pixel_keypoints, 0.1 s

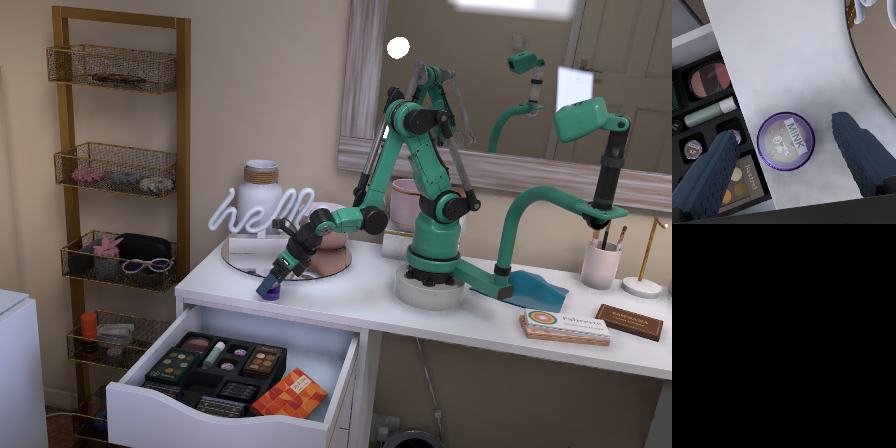R -127 116 1251, -57 67 48, 40 -28 87, 62. Camera 1324, 8 -94 -34

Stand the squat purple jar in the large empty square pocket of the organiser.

R468527500430591514440580486
